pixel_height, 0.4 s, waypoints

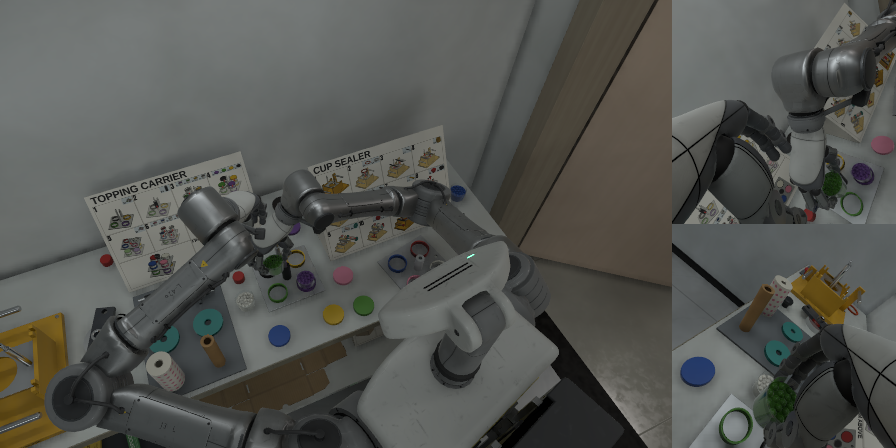R -167 1029 626, 1 100 0, -87 0 -49, 43, tips 14 21 134, 26 79 135, 7 81 135, -11 47 60. L -186 832 580, 0 100 0, -18 0 -98, 62, tips 12 -12 134, 26 -89 135, 7 -90 135, -11 -43 71. Base. Camera 1203, -1 81 59, 100 1 0

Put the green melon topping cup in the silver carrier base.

R273280090500500501485t500512498i498495499m500495498r500499500 L252232372500500500501t500501500i500500500m500500500r500500499 B500500500
